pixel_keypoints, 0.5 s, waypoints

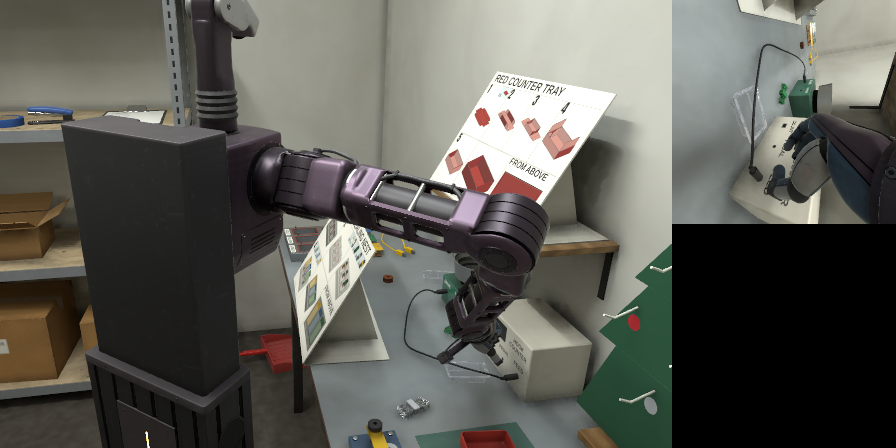R 314 262 1071, 62 72 31, -10 -32 94, 12, tips 14 22 90, 14 57 91, 5 36 62, -8 34 55, -18 33 50. Base. Camera 705, 1 -94 -35

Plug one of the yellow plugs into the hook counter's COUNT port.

R623635501658700503653690498t500500500i500500500m500500500r500500500l500500501 B552538513
